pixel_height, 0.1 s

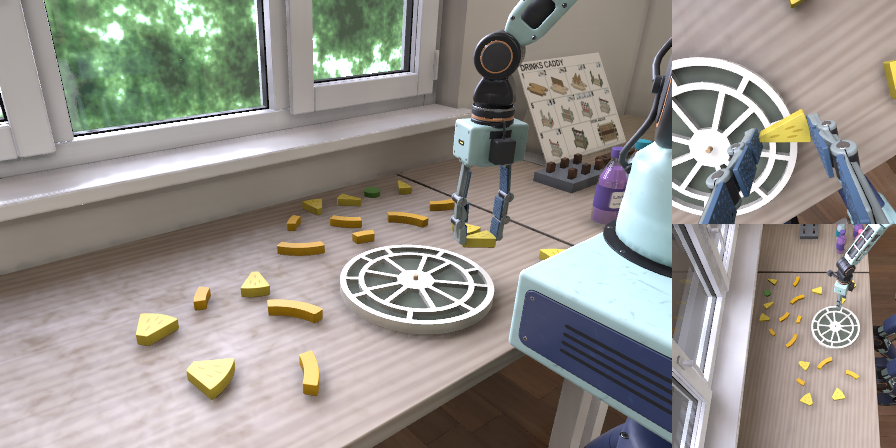R 240 374 789, 0 100 0, 98 0 22, 53. Base. Camera 466, 0 42 91, 100 0 0

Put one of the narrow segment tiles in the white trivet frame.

R474229094500518501494
